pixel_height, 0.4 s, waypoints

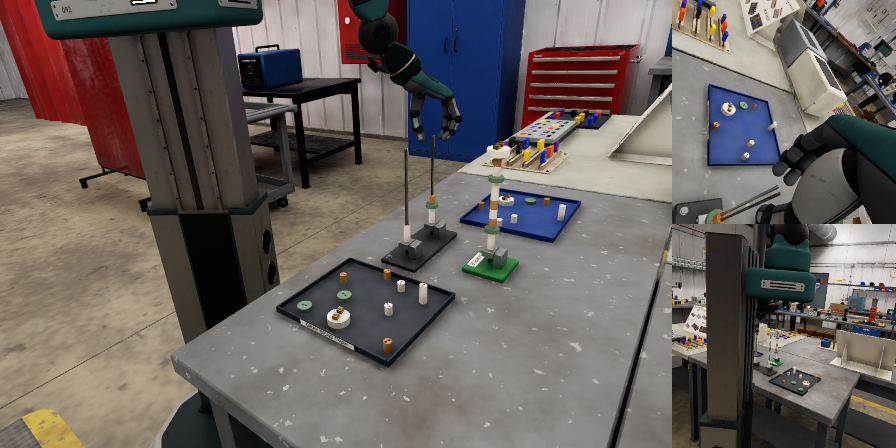R 188 224 912, 0 100 -1, 99 0 14, 32, tips 15 23 124, 21 70 126, 4 70 125. Base. Camera 473, -3 42 91, 100 8 0

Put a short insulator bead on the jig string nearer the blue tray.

R432115288501502500501t500500499i500500500m500499500 B500500500
